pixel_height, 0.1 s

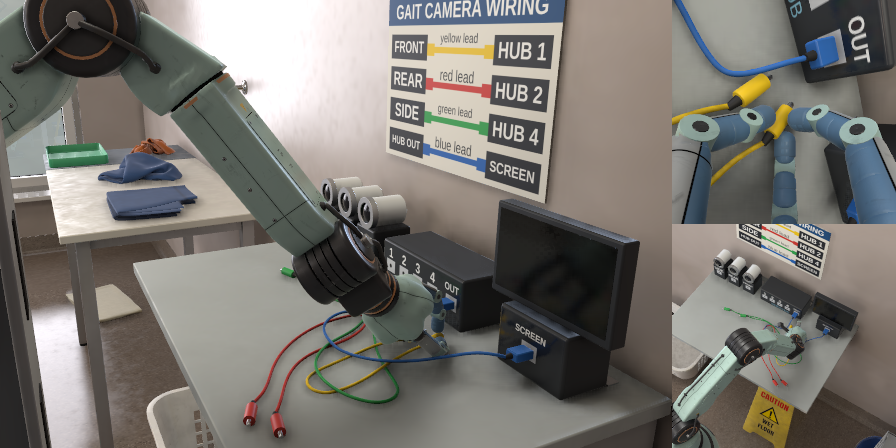R 136 403 798, 54 63 55, 84 -39 -38, 13, tips 0 -16 145, 10 6 145, -12 8 145. Base. Camera 427, 0 29 96, 100 0 0

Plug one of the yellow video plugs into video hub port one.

R431328031500500500499t500501499i500500500m501499500 B500500500
